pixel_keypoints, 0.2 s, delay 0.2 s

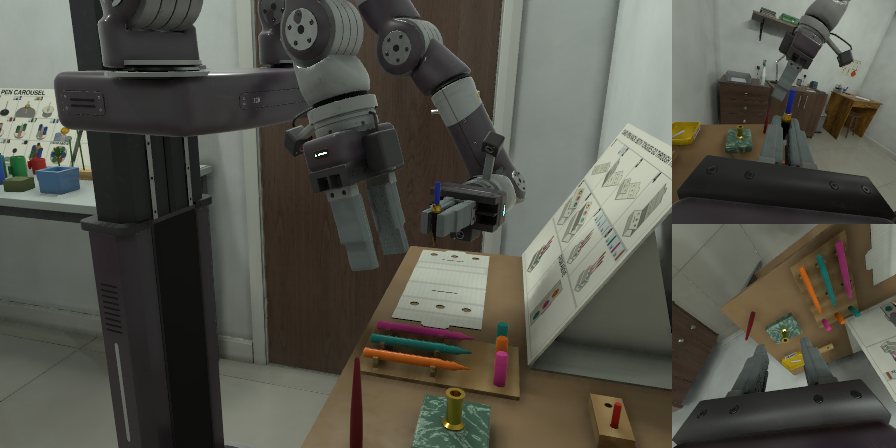R 44 26 551, 26 96 10, 62 -25 74, 46. L 127 -2 683, -59 24 -77, -80 -18 57, 11. Camera 1170, 0 -96 -29

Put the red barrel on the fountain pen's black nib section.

R482449419476653420532620415 L636468499592495495606498504
